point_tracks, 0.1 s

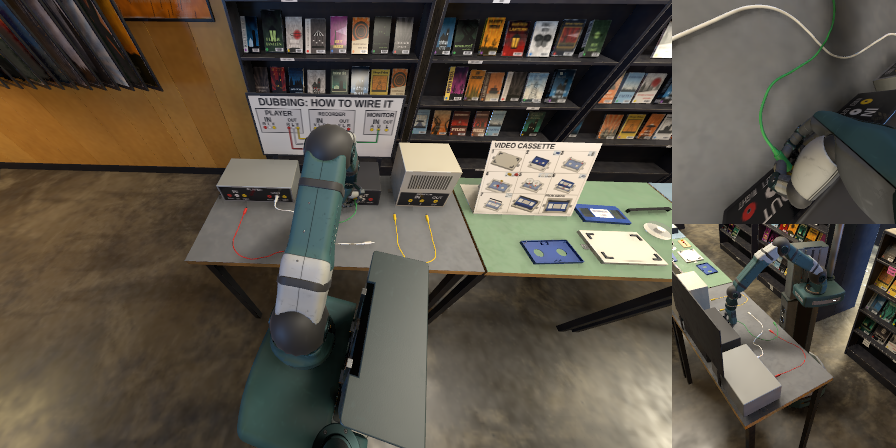R 90 -93 991, 63 26 73, -76 41 50, 1, tips 19 34 107, 19 56 108, 6 45 63. Base. Head -75 52. Camera 750, 0 -62 -78
0: (338.8, 192.2, 0.903)
1: (357.4, 200.9, 0.986)
2: (353.5, 203.1, 0.996)
3: (0.019, 0.034, 0.107)
4: (0.019, 0.056, 0.108)
5: (0.006, 0.045, 0.063)
base: (0.000, 0.000, 0.000)
head: (-1.302, 0.899)

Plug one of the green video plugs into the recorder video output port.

0: (338.6, 193.2, 0.902)
1: (357.2, 200.3, 0.987)
2: (353.6, 202.4, 0.997)
3: (0.019, 0.042, 0.103)
4: (0.020, 0.049, 0.105)
head: (-1.299, 0.899)
